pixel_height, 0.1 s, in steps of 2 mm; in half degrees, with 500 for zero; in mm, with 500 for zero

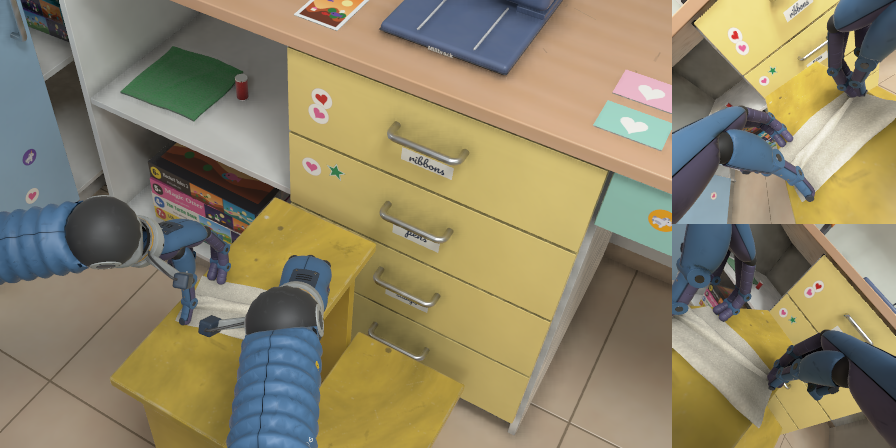R -24 924 667, 5 97 23, 18 -24 95, 0, tips 15 40 143, 23 46 142, 6 46 143, -10 36 58. L -167 932 707, 16 98 -7, -43 1 -91, 68, tips 14 5 142, 24 -77 142, 7 -79 142, -9 -32 70. Camera 1448, 2 74 67, 100 -3 0

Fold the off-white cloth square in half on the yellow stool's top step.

R300313262500500500501t501517498i498493496m500491495r500499500 L203290257500500500477t501480504i499509499m500506499r500500496
